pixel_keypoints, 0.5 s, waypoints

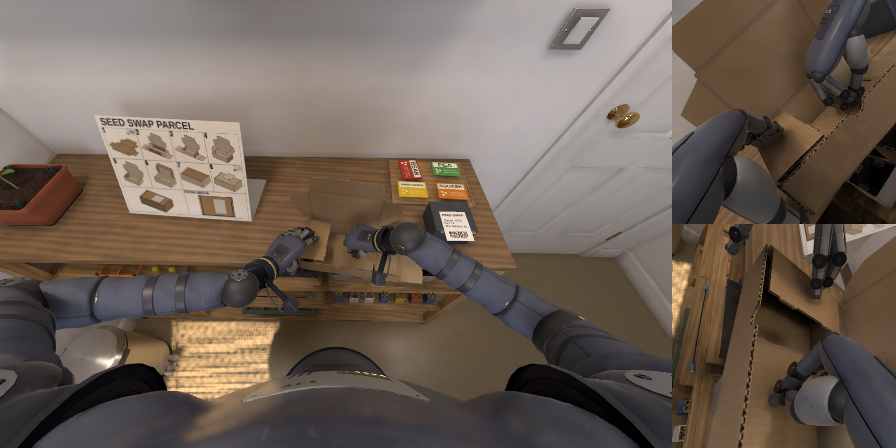R 60 90 704, 3 46 89, -88 -42 24, 0, tips 13 53 121, 20 41 121, 6 53 124, -13 51 122, -28 53 110. L -88 87 659, 20 24 95, -47 87 -12, 96, tips 15 12 123, 21 -106 124, 4 -106 125, -13 -107 122, -28 -104 102. Base. Head 0 56. Camera 1468, 0 -56 -83

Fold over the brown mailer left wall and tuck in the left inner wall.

R521521515522548512516543512t507529481i499489494m499486495r500500500l500500500 L443534522452567521477523502t500500500i500500500m501506501r500500500l500500500 B500500500
